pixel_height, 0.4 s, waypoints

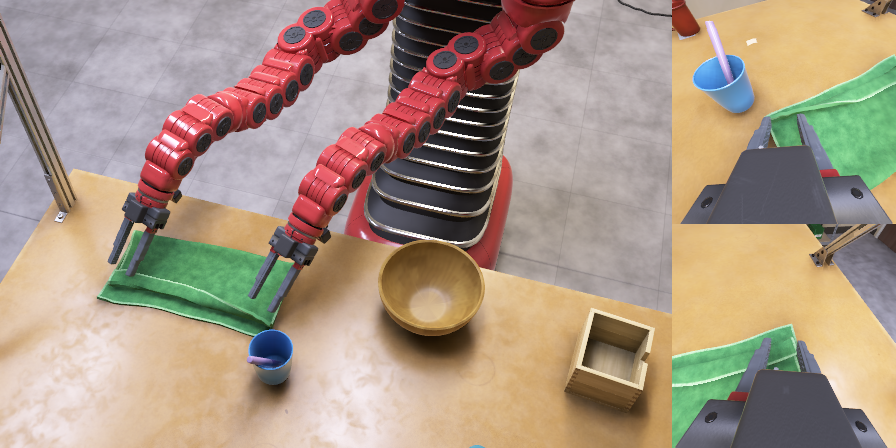R -423 1353 895, -44 67 -60, -81 0 59, 38. L -142 1352 814, -49 63 -61, -78 0 63, 38. Camera 1409, 0 81 59, 100 0 0

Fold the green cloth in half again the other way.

R127245088500500500502 L271281087500500500502
